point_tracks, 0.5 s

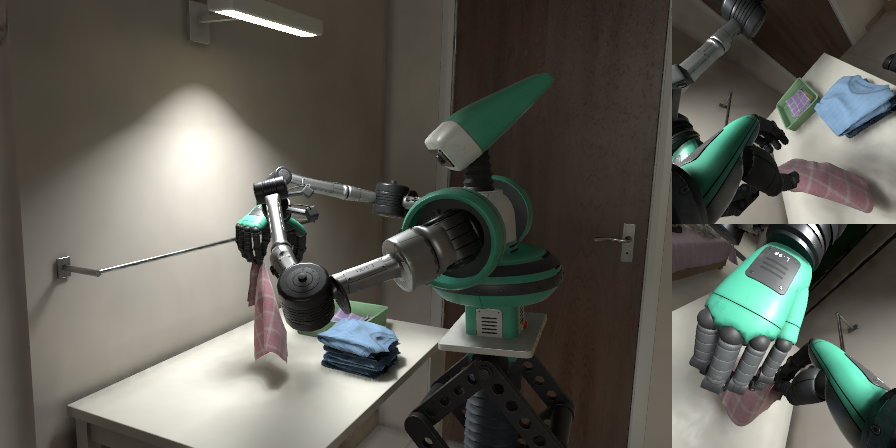R -192 88 1482, -4 99 13, -47 10 -87, 0, tips 15 40 124, 22 51 126, 7 50 126, -12 47 122, -28 49 109. L -116 95 1445, -19 94 29, -47 17 -86, 44, tips 15 -17 125, 21 -76 125, 4 -76 125, -12 -77 122, -28 -79 109. Base. Camera 1414, 1 -99 -15
0: (258.3, 210.4, 1.467)
1: (259.7, 257.9, 1.491)
2: (254.9, 259.1, 1.474)
3: (0.015, 0.040, 0.124)
4: (0.022, 0.051, 0.126)
5: (0.007, 0.050, 0.126)
6: (-0.012, 0.047, 0.122)
7: (-0.028, 0.049, 0.109)
10: (295.3, 215.8, 1.410)
11: (279.5, 265.6, 1.418)
12: (294.0, 259.5, 1.473)
13: (0.015, -0.017, 0.125)
14: (0.021, -0.076, 0.125)
15: (0.004, -0.076, 0.125)
16: (-0.012, -0.077, 0.122)
17: (-0.028, -0.079, 0.109)
base: (0.000, 0.000, 0.000)

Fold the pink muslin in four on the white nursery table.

0: (257.1, 205.4, 1.464)
1: (258.5, 253.1, 1.489)
2: (253.6, 254.2, 1.471)
3: (0.020, 0.079, 0.102)
4: (0.019, 0.029, 0.114)
5: (0.005, 0.038, 0.119)
10: (297.3, 211.4, 1.389)
11: (281.5, 262.0, 1.398)
12: (295.4, 255.4, 1.454)
16: (-0.012, -0.077, 0.121)
